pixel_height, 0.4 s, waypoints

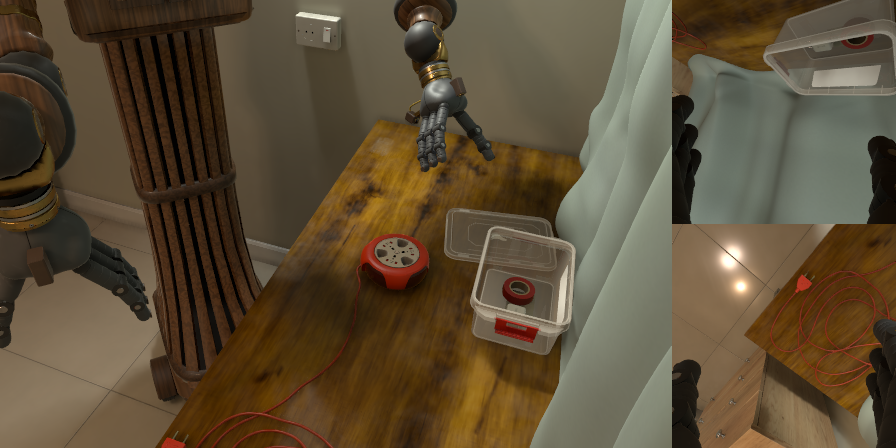R -296 487 432, 0 100 0, 92 0 40, 126, tips 0 -75 145, 23 74 147, 0 74 147, -23 74 147. L 234 567 894, 27 64 -72, 82 24 52, 126, tips 0 76 145, 23 -74 147, 0 -74 147, -23 -74 147. Camera 852, 0 63 77, 100 0 0

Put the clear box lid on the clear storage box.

R071314364 L454159231531460522500
